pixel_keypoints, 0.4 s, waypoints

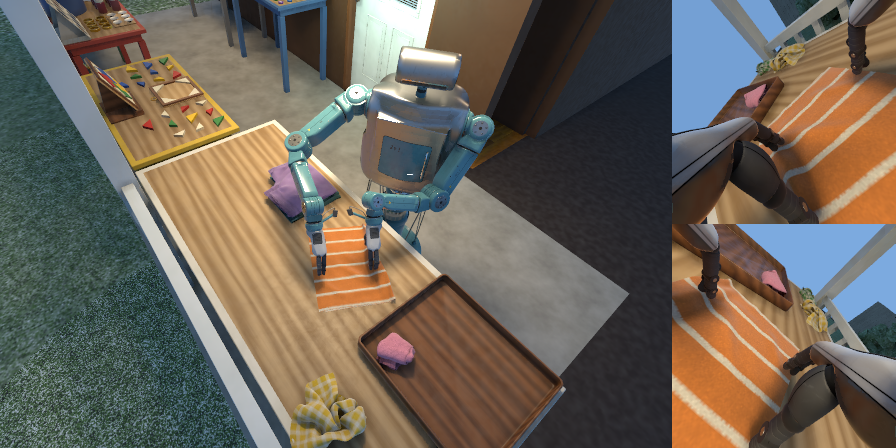R -60 138 1340, -4 64 77, 15 77 -63, 96, tips 15 -10 124, 21 103 125, 4 104 125. L 130 121 1364, -4 64 77, -15 -77 62, 96, tips 15 10 124, 21 -104 125, 4 -105 126. Base. Camera 1970, 4 -64 -77

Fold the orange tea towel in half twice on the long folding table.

R483528513t500500500i500502500m500500500 L533521511527531509532567509t500500500i500500500m500500500 B500500500
